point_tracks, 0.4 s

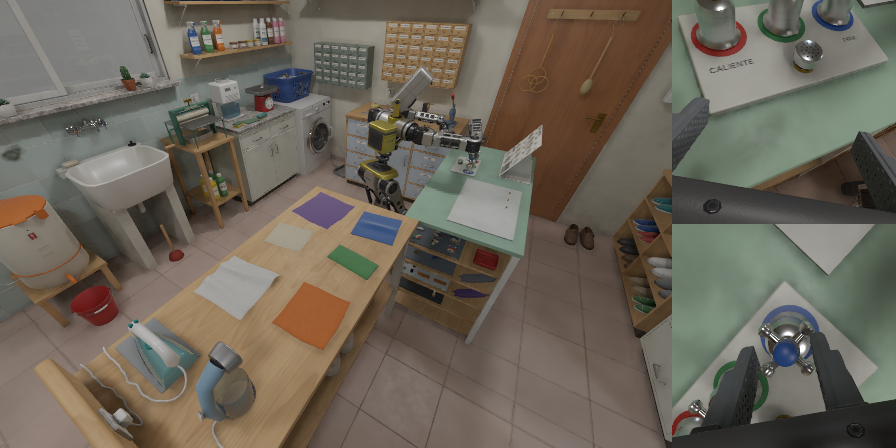R 924 -453 1885, 10 91 40, -92 24 -31, 40. L 867 -598 2104, 33 93 -15, -90 27 -34, 110. Base. Camera 1797, 1 -78 -63
0: (474.0, 137.3, 1.837)
1: (475.6, 154.9, 1.895)
2: (468.8, 156.4, 1.876)
10: (444.1, 129.4, 2.122)
11: (443.7, 145.0, 2.082)
12: (456.9, 142.0, 2.126)
base: (0.000, 0.000, 0.000)

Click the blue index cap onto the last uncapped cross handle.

0: (474.3, 129.9, 1.823)
1: (477.2, 147.4, 1.888)
2: (468.9, 149.7, 1.857)
